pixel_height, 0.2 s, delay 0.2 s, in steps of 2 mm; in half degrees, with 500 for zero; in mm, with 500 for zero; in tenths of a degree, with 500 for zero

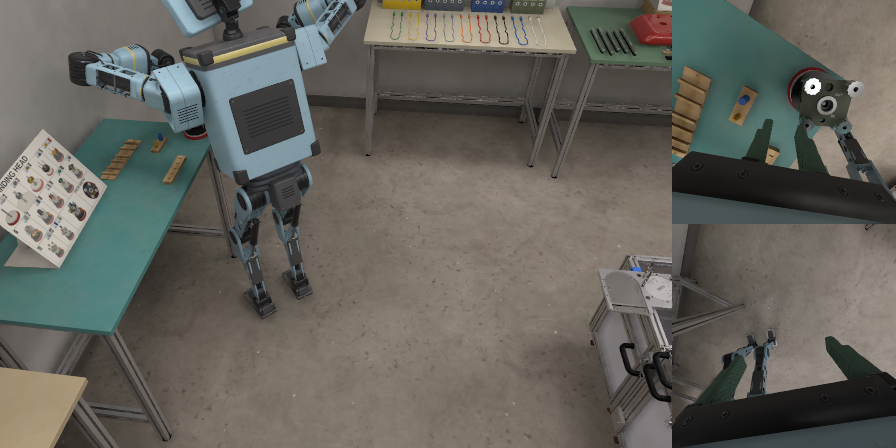R -230 1115 2123, -1 100 -1, 84 1 55, 110. L -683 1133 1874, 0 100 0, 99 0 15, 32. Base. Camera 2107, -1 70 72, 100 2 0

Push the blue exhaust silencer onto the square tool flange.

R287072496 L161119464500471501500 B500500500
